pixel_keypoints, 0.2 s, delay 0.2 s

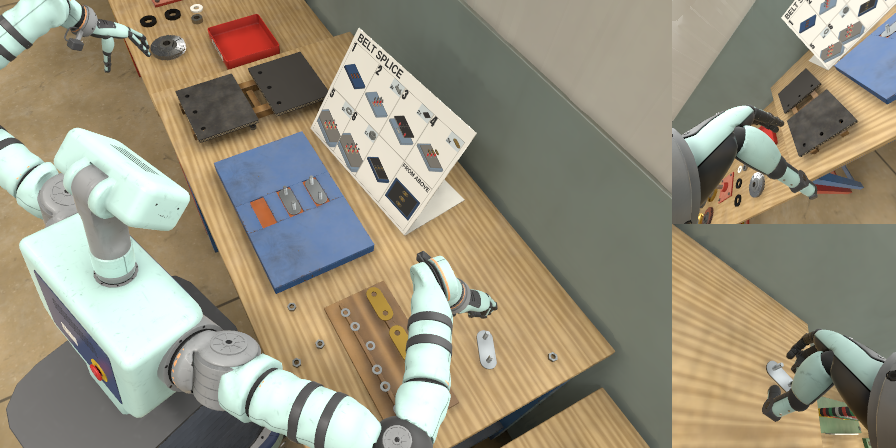R 262 183 1032, -1 56 83, 100 -3 3, 29, tips 13 11 91, 13 68 92, 5 37 62. L -488 -383 1197, 0 56 83, -80 50 -34, 81, tips 13 10 103, 18 -89 104, 3 -90 105. Base. Camera 1887, 0 -55 -83

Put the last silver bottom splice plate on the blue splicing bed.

R670635497643670498664671496t500499500i500500500m500500500 L273186500 B500500500
